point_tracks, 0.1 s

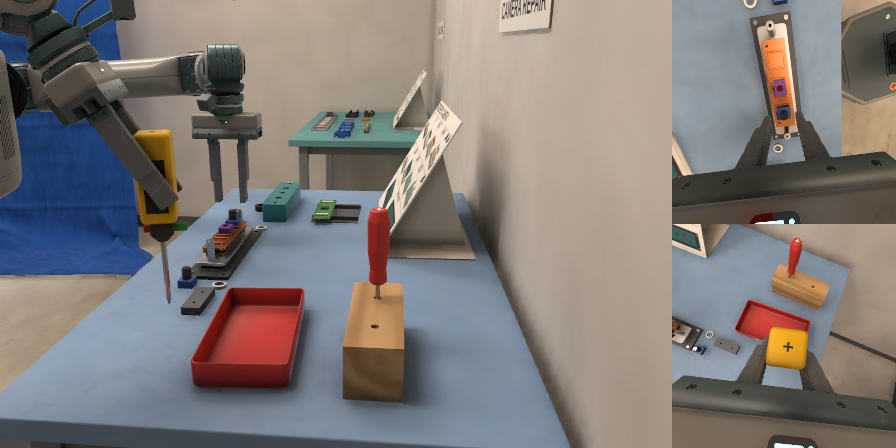R -205 -40 707, 52 79 33, 16 29 -94, 42. L -212 -57 1185, 0 96 30, -99 -3 10, 40. Camera 402, 0 -96 -30
0: (101.1, 105.1, 0.667)
1: (168.4, 184.2, 0.736)
2: (162.8, 196.4, 0.678)
10: (226.8, 135.6, 1.149)
11: (215.8, 194.4, 1.187)
12: (244.7, 195.1, 1.182)

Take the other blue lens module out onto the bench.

0: (100.8, 104.1, 0.667)
1: (167.7, 184.2, 0.731)
2: (163.0, 194.4, 0.682)
10: (226.9, 136.2, 1.149)
11: (215.9, 195.0, 1.188)
12: (244.8, 195.7, 1.182)
